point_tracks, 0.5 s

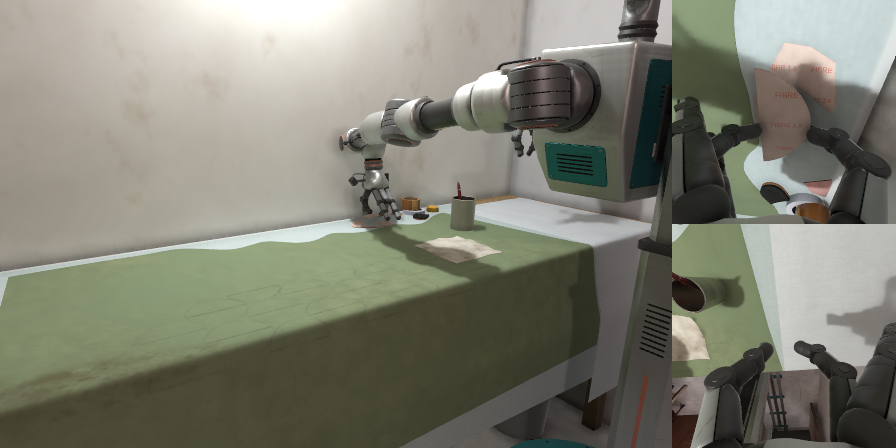R 588 -227 1469, -1 97 25, 85 -13 52, 23, tips 0 -22 145, 23 103 129, 0 19 147, -23 103 129. L 127 -28 1516, 5 99 16, -51 -11 85, 46, tips 0 33 129, 23 -94 136, 0 -31 131, -23 -89 140. Base. Camera 382, 1 -97 -25
0: (528.5, 110.2, 1.439)
1: (519.8, 150.2, 1.457)
2: (528.7, 149.5, 1.480)
3: (0.000, -0.022, 0.145)
4: (0.023, 0.103, 0.129)
5: (0.000, 0.019, 0.147)
6: (-0.023, 0.103, 0.129)
10: (373.1, 176.8, 1.497)
11: (368.8, 213.4, 1.544)
12: (380.8, 215.2, 1.488)
13: (0.000, 0.033, 0.129)
14: (0.023, -0.094, 0.136)
15: (0.000, -0.031, 0.131)
16: (-0.023, -0.089, 0.140)
base: (0.000, 0.000, 0.000)

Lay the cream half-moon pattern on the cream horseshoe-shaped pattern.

0: (528.4, 110.1, 1.438)
1: (519.7, 150.1, 1.457)
2: (528.6, 149.4, 1.479)
3: (0.000, -0.021, 0.144)
5: (0.000, 0.020, 0.146)
10: (372.8, 183.8, 1.502)
11: (369.4, 220.1, 1.544)
12: (378.6, 221.9, 1.500)
13: (0.000, 0.030, 0.128)
14: (0.023, -0.094, 0.137)
15: (0.000, -0.026, 0.129)
16: (-0.023, -0.093, 0.137)
